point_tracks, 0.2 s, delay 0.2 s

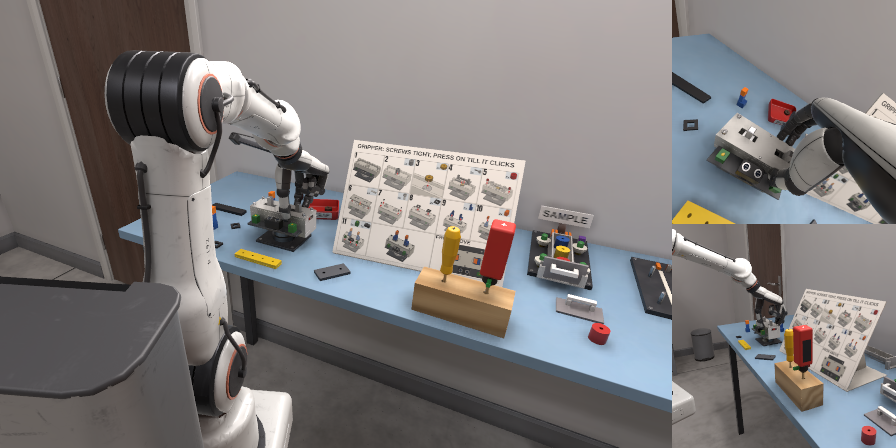R -109 -42 1100, -8 87 49, 41 -43 81, 55, tips 22 27 177, 33 104 178, 9 103 177, -14 60 80, -31 59 73. Base. Camera 1391, 2 -89 -46
0: (294.9, 164.3, 1.040)
1: (286.6, 212.8, 1.069)
2: (300.4, 201.5, 1.130)
3: (0.022, 0.027, 0.177)
4: (0.033, 0.104, 0.178)
5: (0.009, 0.103, 0.177)
6: (-0.014, 0.060, 0.080)
7: (-0.031, 0.059, 0.073)
base: (0.000, 0.000, 0.000)

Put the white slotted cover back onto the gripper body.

0: (293.6, 164.4, 1.042)
1: (286.6, 211.7, 1.077)
2: (298.0, 202.7, 1.125)
3: (0.022, 0.042, 0.174)
4: (0.033, 0.096, 0.177)
5: (0.009, 0.097, 0.176)
7: (-0.030, 0.059, 0.073)
